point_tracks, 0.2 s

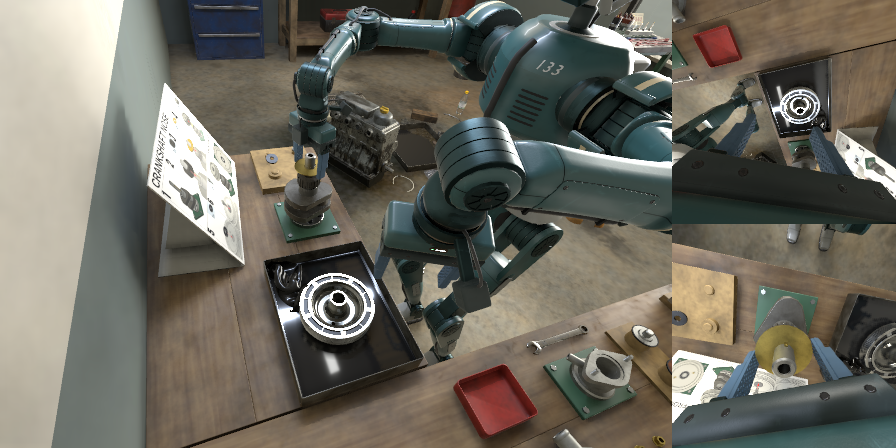R -64 -143 868, -10 71 70, 69 56 -46, 73. L 100 65 472, -9 55 83, -99 -15 -1, 76. Base. Camera 699, 11 -71 -70
0: (311.4, 119.1, 0.784)
1: (296.4, 155.1, 0.889)
2: (321.2, 173.5, 0.846)
10: (441.0, 222.7, 0.372)
11: (375.1, 267.1, 0.471)
12: (446.5, 277.6, 0.472)
base: (0.000, 0.000, 0.000)

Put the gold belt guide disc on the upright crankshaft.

0: (311.1, 123.2, 0.791)
1: (297.5, 159.4, 0.894)
2: (319.5, 175.9, 0.855)
